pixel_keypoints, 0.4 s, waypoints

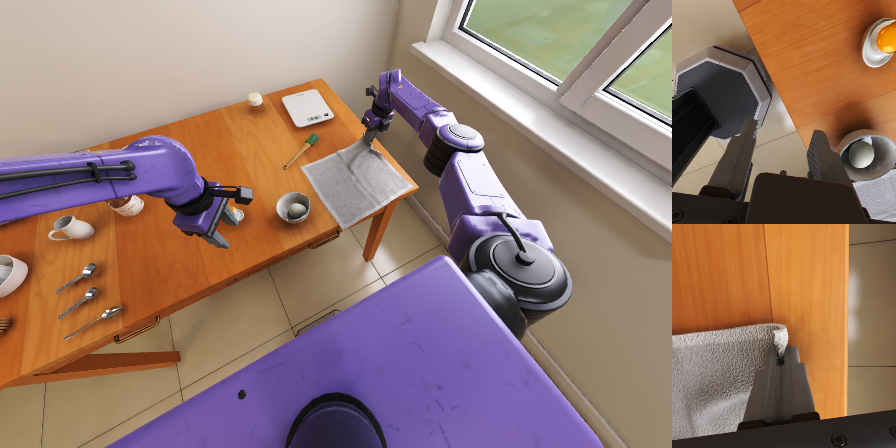R 123 -321 850, -19 42 89, 82 -43 38, 4. L -244 18 498, 0 48 88, 13 -87 48, 47. Camera 1389, 0 -48 -88

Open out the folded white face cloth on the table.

R543335507525377500537371514 L361465499395492499384531500
